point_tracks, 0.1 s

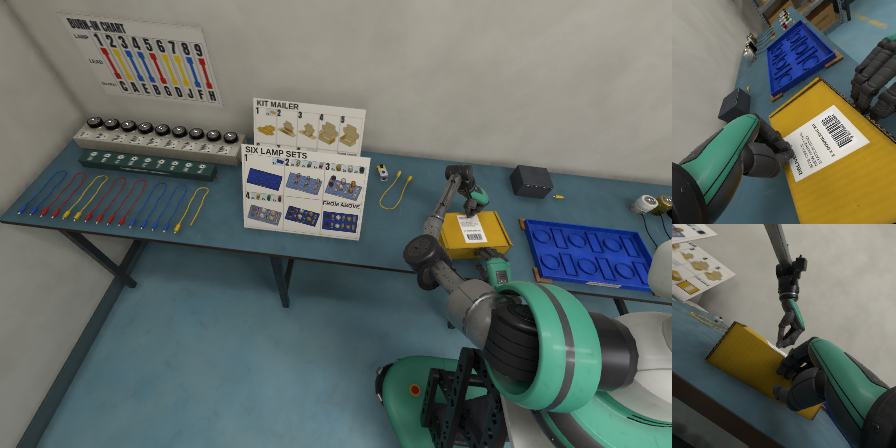R 481 118 1047, -9 -26 96, -1 -97 -26, 15, tips 15 32 124, 21 61 125, 4 62 125, -12 62 122, -28 64 109. L 471 -36 1098, -4 57 82, -100 4 -8, 0, tips 13 -49 121, 21 -49 125, 4 -50 125, -12 -51 122, -28 -53 109. Base. Camera 1746, 5 -57 -82
0: (497.9, 272.3, 0.931)
1: (476.3, 262.5, 1.051)
2: (477.4, 252.9, 1.042)
3: (0.015, 0.032, 0.124)
4: (0.021, 0.061, 0.125)
5: (0.004, 0.062, 0.125)
6: (-0.012, 0.062, 0.122)
7: (-0.028, 0.064, 0.109)
10: (481.9, 190.6, 1.000)
11: (464.5, 212.9, 1.097)
12: (469.9, 212.7, 1.099)
13: (0.013, -0.049, 0.121)
14: (0.021, -0.049, 0.125)
15: (0.004, -0.050, 0.125)
16: (-0.012, -0.051, 0.122)
17: (-0.028, -0.053, 0.109)
base: (0.000, 0.000, 0.000)

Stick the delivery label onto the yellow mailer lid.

0: (497.8, 272.1, 0.932)
1: (476.2, 262.4, 1.052)
2: (477.4, 252.8, 1.043)
4: (0.021, 0.062, 0.125)
7: (-0.027, 0.064, 0.109)
10: (481.8, 193.8, 1.000)
11: (464.5, 216.0, 1.097)
12: (469.8, 215.8, 1.099)
13: (0.019, -0.070, 0.110)
14: (0.019, -0.034, 0.117)
15: (0.004, -0.042, 0.120)
